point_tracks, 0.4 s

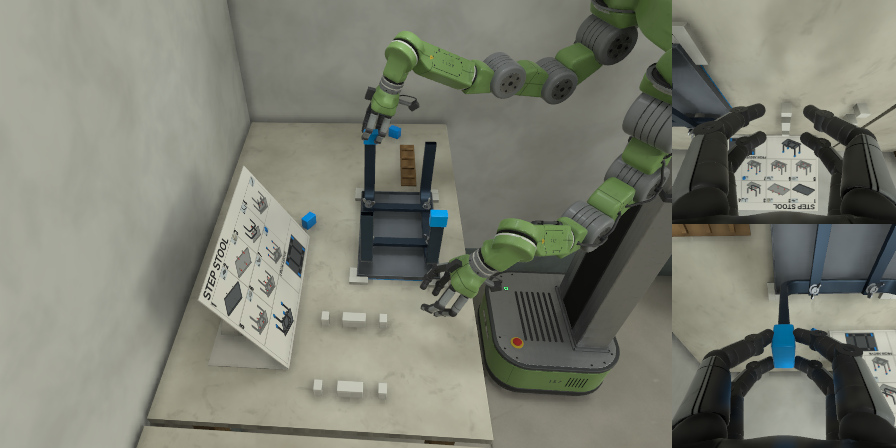R 97 -250 1336, -27 66 70, -6 71 -70, 18, tips 18 -17 145, 18 17 145, -18 17 145, -18 -17 145. L 221 173 1107, -54 56 63, -9 71 -70, 42, tips 18 29 146, 18 -29 147, -18 -29 146, -18 28 146. Base. Camera 1874, -4 -70 -71
0: (384.8, 96.8, 1.252)
1: (370.0, 129.4, 1.349)
2: (369.8, 137.3, 1.322)
3: (0.018, -0.017, 0.145)
4: (0.018, 0.017, 0.145)
5: (-0.018, 0.017, 0.145)
6: (-0.018, -0.017, 0.145)
10: (467.7, 272.1, 1.031)
11: (431.3, 308.9, 1.085)
12: (430.1, 287.1, 1.128)
13: (0.018, 0.029, 0.146)
14: (0.018, -0.029, 0.147)
15: (-0.018, -0.029, 0.146)
16: (-0.018, 0.028, 0.146)
base: (0.000, 0.000, 0.000)

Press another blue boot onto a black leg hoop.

0: (385.2, 99.7, 1.256)
1: (370.3, 133.5, 1.348)
2: (370.2, 138.2, 1.332)
3: (0.018, 0.008, 0.132)
4: (0.018, -0.018, 0.126)
5: (-0.018, -0.018, 0.126)
6: (-0.018, 0.018, 0.125)
10: (468.0, 271.9, 1.031)
11: (431.6, 308.6, 1.085)
12: (430.4, 287.0, 1.128)
15: (-0.018, -0.030, 0.147)
